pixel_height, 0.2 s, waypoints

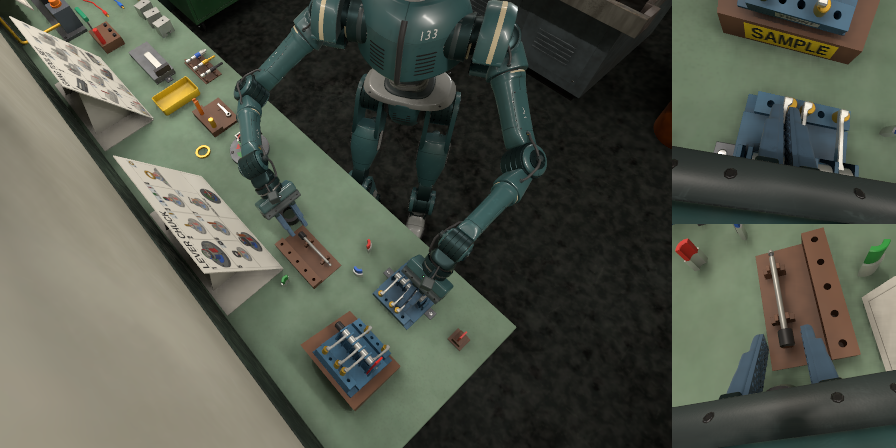R -181 1006 484, 44 74 -50, -75 0 -66, 34. L 100 1011 264, -50 74 -44, -66 -1 75, 4. Base. Camera 1062, -7 90 44, 100 7 0

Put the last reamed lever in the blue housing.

R296226055 L405303050499500499496 B500500500
